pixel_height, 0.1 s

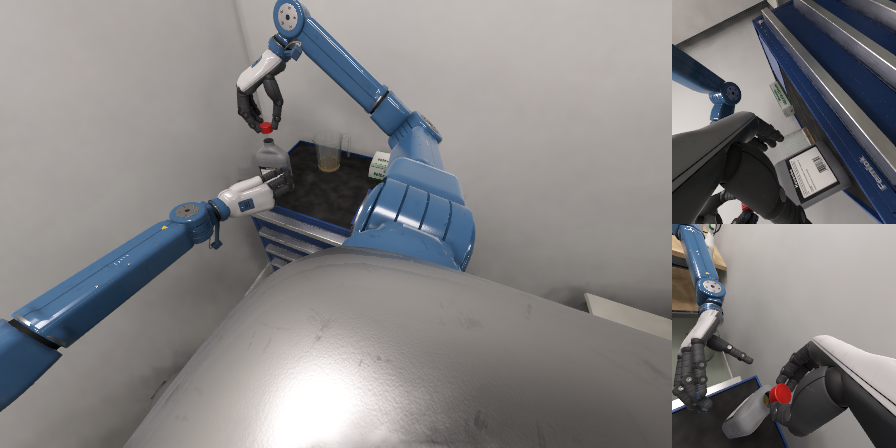R -224 340 713, 0 100 0, -98 0 -19, 29, tips 22 43 176, 30 94 178, 6 93 178, -18 87 172, -39 90 155. L -243 493 605, -5 20 98, -100 0 -5, 136, tips 21 15 175, 30 -149 177, 6 -149 178, -18 -150 173, -40 -147 146. Camera 605, 0 76 65, 100 0 0

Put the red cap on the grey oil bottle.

R265124264500500500485t503532489i499479493m501486494 L264183112500500500500t500500500i500500500m500500500l500500500
